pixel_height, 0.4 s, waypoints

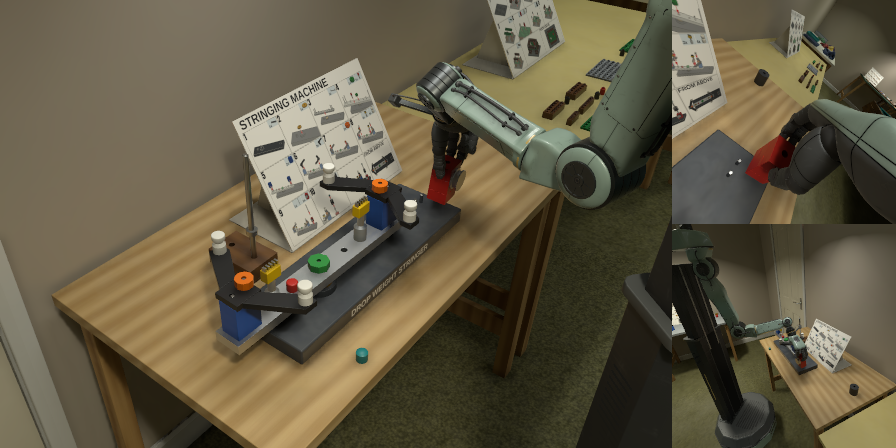R 244 743 1229, 0 100 0, 56 0 83, 46, tips 19 23 148, 30 88 150, 8 88 149, -14 52 67. Base. Camera 895, 0 59 81, 100 -1 0

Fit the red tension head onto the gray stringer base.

R443163153500509500485t503533491i499483496m500485495r500500500 B499500500
